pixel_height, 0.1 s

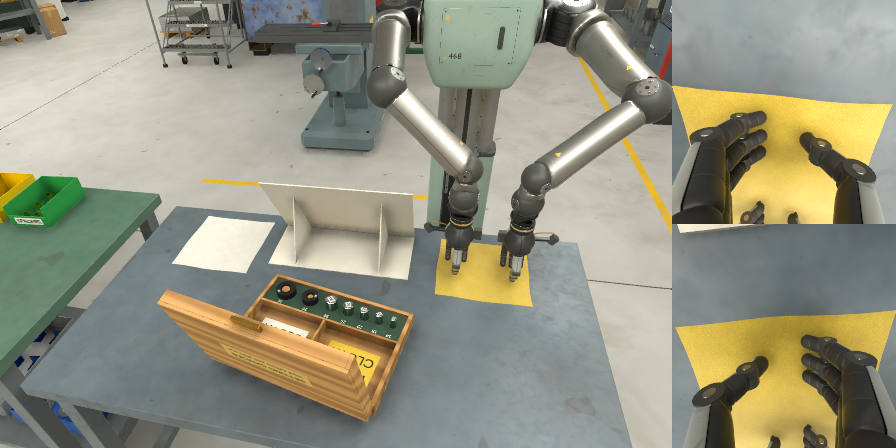R 285 902 967, 0 100 1, 25 -1 97, 37, tips 0 -27 144, 23 28 146, 0 28 146, -23 28 146. L 434 902 929, 1 100 1, -25 1 -97, 36, tips 0 27 144, 23 -28 146, 0 -27 146, -23 -28 146. Base. Camera 919, -4 61 79, 100 7 0

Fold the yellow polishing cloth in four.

R454263015500500500475t500516495i500490498m500491498r500490498 L511269015500500500474t500484496i500510498m500510498r500510498 B500500500
